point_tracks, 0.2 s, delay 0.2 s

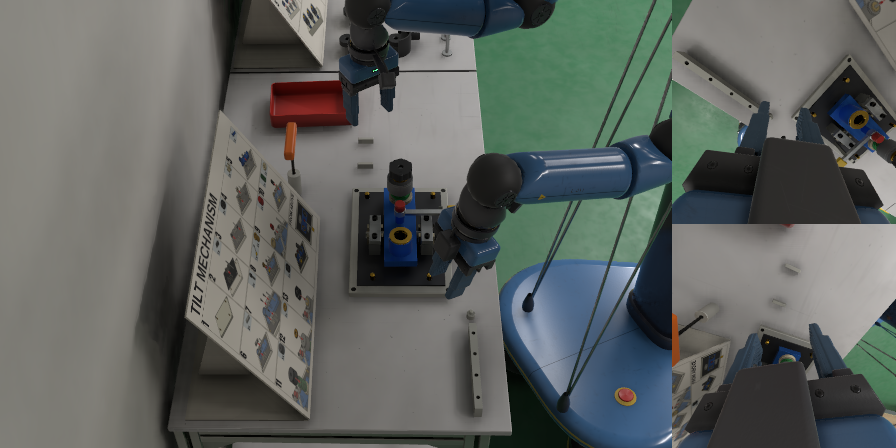R 61 -206 1733, 4 68 74, 86 -39 32, 62. L 172 85 1486, -21 65 73, -47 -72 51, 37. Base. Camera 1286, -4 -67 -74
0: (367.6, 55.2, 1.645)
1: (349.0, 116.9, 1.720)
2: (387.8, 100.7, 1.746)
10: (470.2, 227.8, 1.398)
11: (436.7, 264.6, 1.500)
12: (456.1, 292.0, 1.471)
base: (0.000, 0.000, 0.000)

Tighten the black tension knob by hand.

done
